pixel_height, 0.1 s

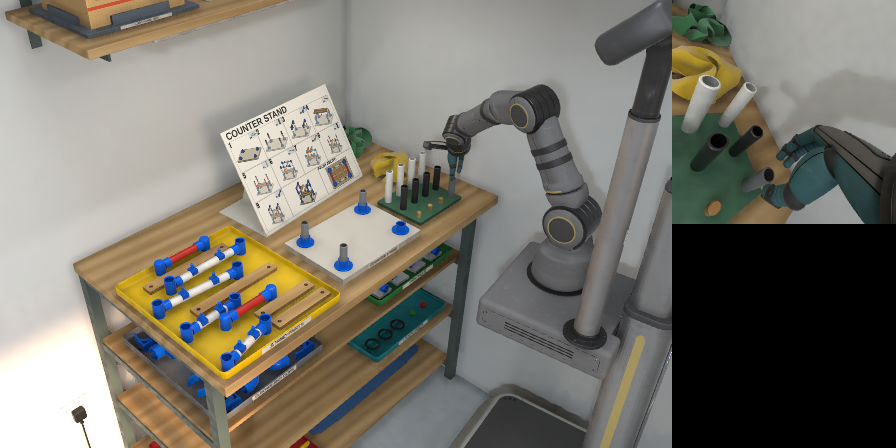R 336 1004 1723, 0 100 0, 35 0 94, 34, tips 13 17 104, 18 63 106, 3 63 106. Base. Camera 1097, 0 57 82, 100 0 0

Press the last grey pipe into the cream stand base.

R452177075500501500501t500500500i500500500m500500500
